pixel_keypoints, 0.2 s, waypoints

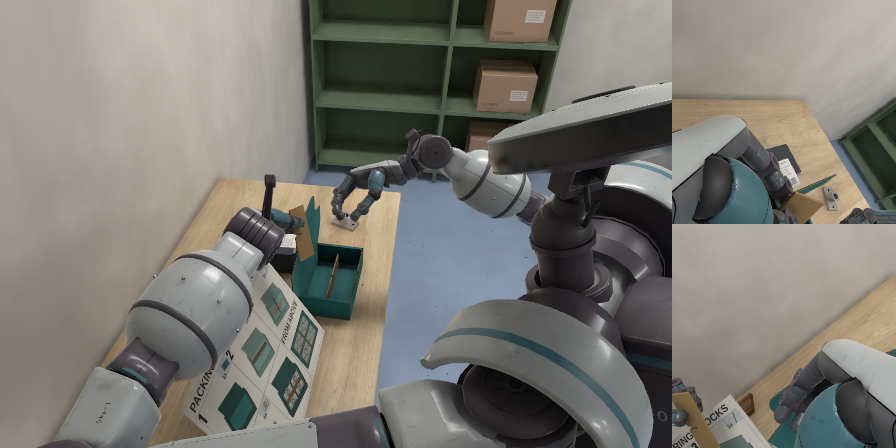R 28 -29 1208, -47 81 -36, -78 -19 59, 28, tips 21 34 153, 30 82 155, 6 82 154. L -91 -3 1092, 62 0 79, 78 5 -62, 0, tips 22 -48 153, 30 -66 154, 6 -67 154. Base. Camera 1018, -1 -79 -61

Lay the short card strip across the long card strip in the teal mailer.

R530433495513492493500488491t500500500m500499500 L433513528477504521470502522t502484495i499509496m500505498 B500500500
